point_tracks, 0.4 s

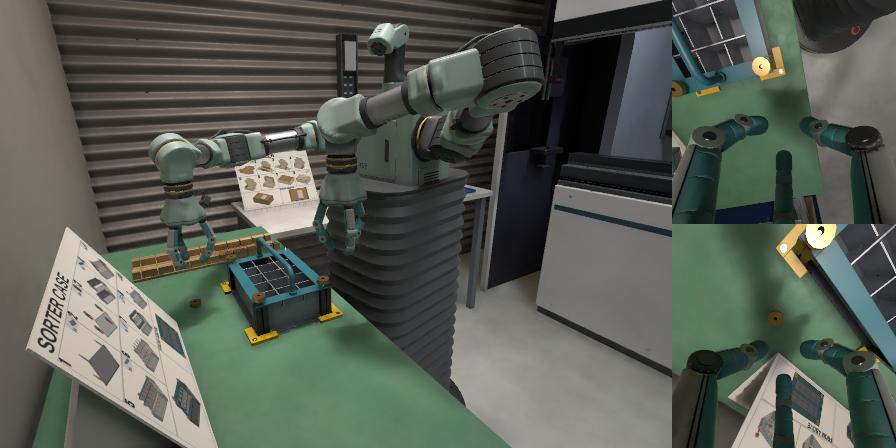R -339 80 851, 3 95 32, 72 20 -67, 37, tips 0 -27 147, 23 14 146, -23 13 147. L 16 40 751, 3 95 32, 71 -24 66, 37, tips 0 27 146, 23 -13 146, -23 -13 146. Base. Camera 472, -3 -95 -32
0: (181.1, 207.7, 0.813)
1: (184.0, 254.0, 0.870)
2: (195.1, 260.5, 0.832)
3: (0.000, -0.027, 0.147)
4: (0.023, 0.014, 0.146)
5: (-0.023, 0.013, 0.147)
10: (341.3, 185.3, 0.713)
11: (352.3, 238.8, 0.770)
12: (332.9, 246.6, 0.731)
13: (0.000, 0.027, 0.146)
14: (0.023, -0.013, 0.146)
15: (-0.023, -0.013, 0.146)
base: (0.000, 0.000, 0.000)

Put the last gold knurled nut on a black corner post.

0: (181.0, 208.1, 0.812)
1: (183.9, 254.4, 0.869)
2: (195.0, 261.0, 0.831)
3: (0.000, -0.027, 0.146)
4: (0.022, 0.013, 0.146)
10: (341.4, 185.7, 0.711)
11: (352.4, 239.2, 0.768)
12: (332.9, 247.1, 0.730)
13: (0.000, 0.026, 0.146)
14: (0.024, -0.013, 0.146)
15: (-0.022, -0.013, 0.146)
base: (0.000, 0.000, -0.028)
